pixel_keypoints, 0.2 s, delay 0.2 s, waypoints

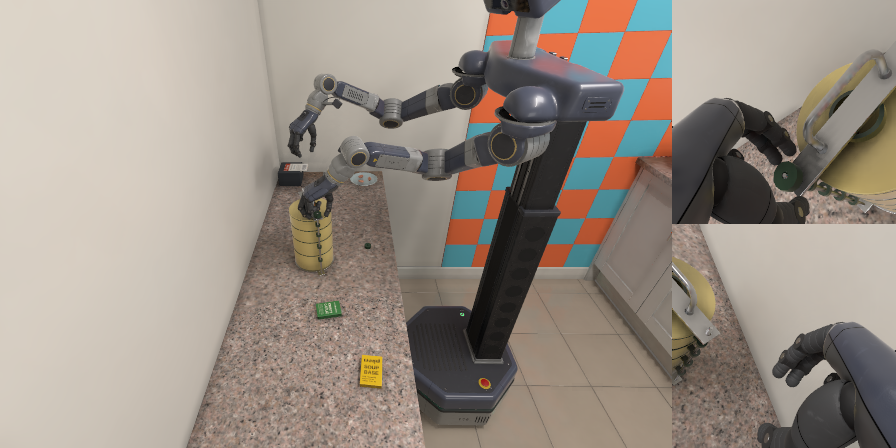R -111 -262 1272, 3 81 59, -79 38 -49, 42, tips 15 19 125, 24 75 125, 6 75 125, -10 40 66, -21 39 60. L -57 -33 1102, 3 81 59, 100 -4 1, 37, tips 15 -21 124, 24 -73 126, 6 -73 125, -10 -41 66, -21 -40 59. Base. Camera 872, -3 -81 -58

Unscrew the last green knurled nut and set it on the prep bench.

R465341501476386503460394498t500500500i500500500m500500500r500500500l500500500 L478432500488483496474481504t500501500i500500500m500499500r500500499l499500499 B500500500
